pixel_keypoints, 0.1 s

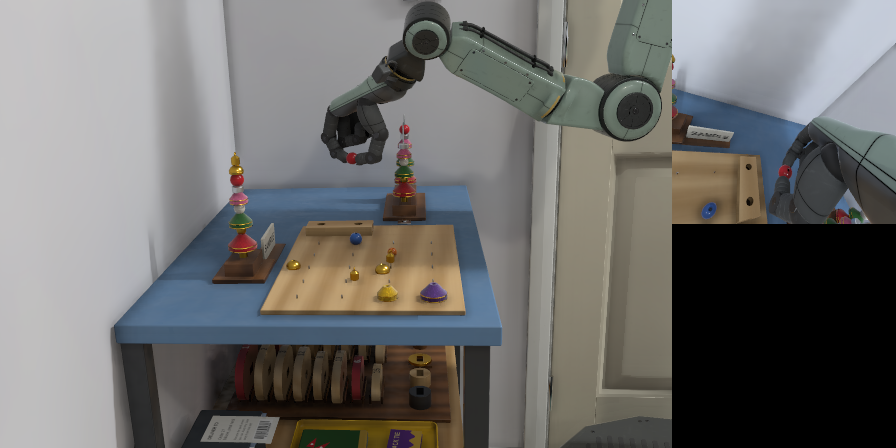R 29 -102 1271, -2 95 33, -76 -23 61, 6, tips 23 37 128, 24 73 130, 8 53 78, -13 50 69. Base. Camera 1155, -4 -96 -29

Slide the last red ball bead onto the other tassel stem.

R532273515534378516525376513t500503499i501496499m500500501r500500500 B500500500
